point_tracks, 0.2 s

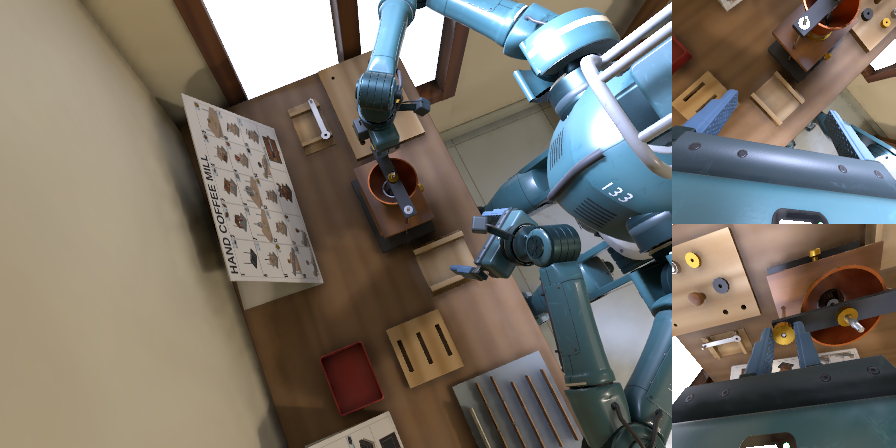R 88 -164 1144, 8 31 95, 35 88 -32, 26. L 256 35 1023, -34 1 94, 55 -81 21, 110. Base. Camera 1241, -9 -30 -95
0: (376.6, 115.9, 1.030)
1: (373.2, 135.1, 1.151)
2: (381.4, 153.6, 1.137)
10: (514.4, 243.3, 0.910)
11: (490.0, 213.6, 1.036)
12: (455.4, 270.9, 1.009)
base: (0.000, 0.000, 0.000)

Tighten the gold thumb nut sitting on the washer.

0: (376.3, 115.7, 1.030)
1: (376.9, 134.9, 1.151)
2: (377.7, 153.8, 1.137)
10: (514.5, 243.3, 0.910)
11: (490.0, 213.6, 1.036)
12: (455.5, 270.9, 1.009)
